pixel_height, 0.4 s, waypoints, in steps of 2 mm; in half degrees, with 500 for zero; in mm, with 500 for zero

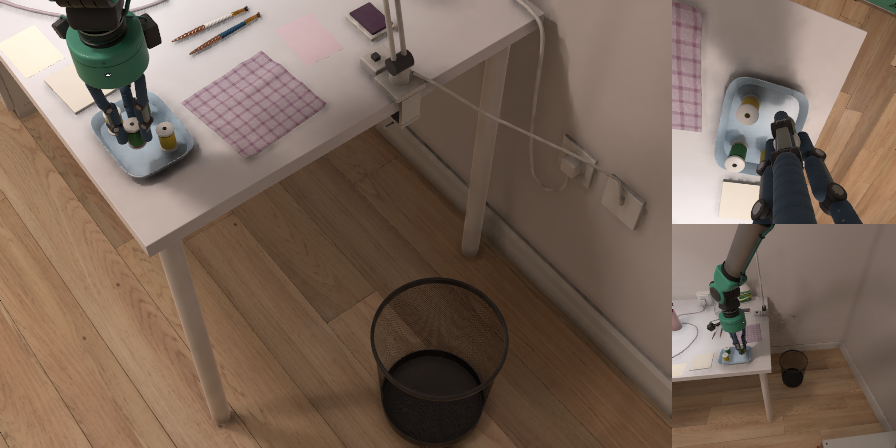R -336 1105 956, 0 100 1, 11 1 -99, 26. Camera 1935, -3 82 58, 100 3 0

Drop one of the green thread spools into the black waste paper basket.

R128112433499500500492
